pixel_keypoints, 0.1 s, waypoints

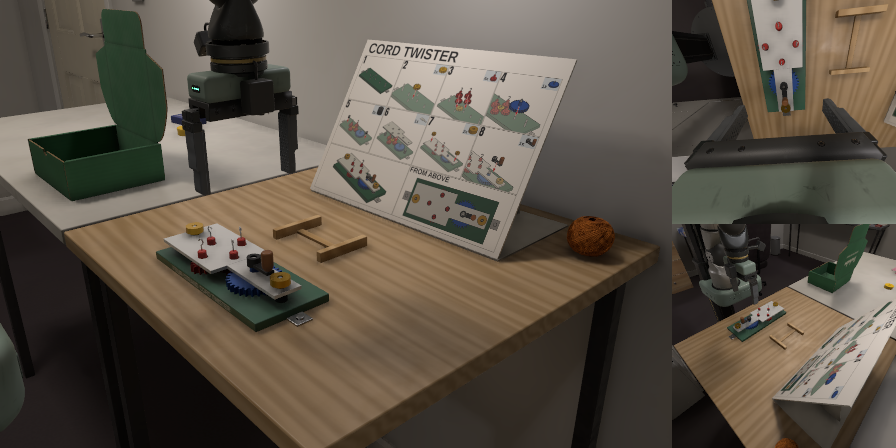R -107 -62 738, 2 93 38, 77 -25 59, 110. Camera 383, -2 -92 -38

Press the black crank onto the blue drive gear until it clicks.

done
